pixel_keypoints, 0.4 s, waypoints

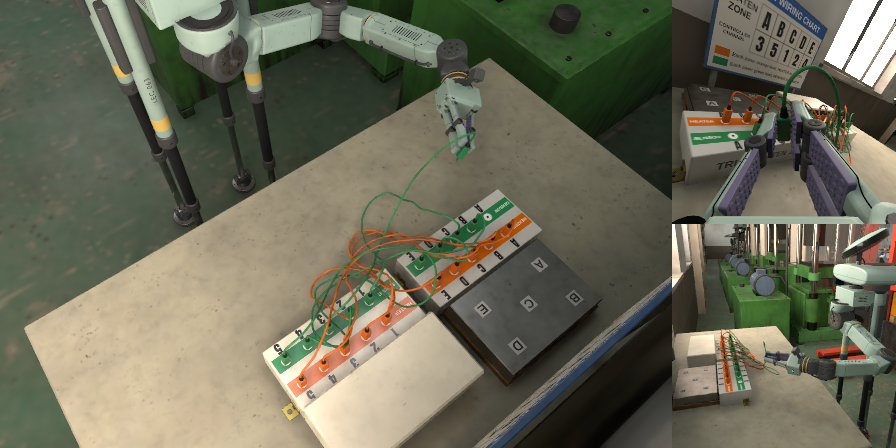R 262 -166 1087, -1 85 -52, -93 -21 -32, 13. Base. Camera 1009, 1 -52 -86

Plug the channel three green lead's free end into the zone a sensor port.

R608348473641414489634416490
